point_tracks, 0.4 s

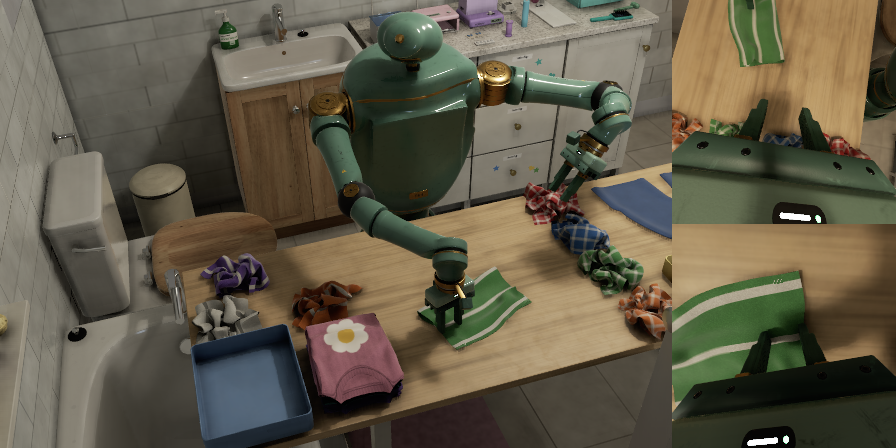R 272 238 1660, 9 81 58, -86 36 -37, 39. L 560 -81 1733, -48 80 36, -25 -51 82, 45. Base. Camera 1243, -7 -78 -62
0: (448.8, 284.2, 1.591)
1: (458.6, 317.3, 1.671)
2: (438.8, 327.5, 1.649)
10: (588.1, 150.1, 1.690)
11: (552.5, 184.5, 1.760)
12: (565.8, 196.8, 1.706)
base: (0.000, 0.000, 0.000)

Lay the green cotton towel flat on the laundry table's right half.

0: (450.6, 283.5, 1.593)
1: (459.4, 317.1, 1.672)
2: (441.6, 326.3, 1.652)
10: (588.3, 150.2, 1.690)
11: (552.6, 184.5, 1.760)
12: (565.9, 196.8, 1.706)
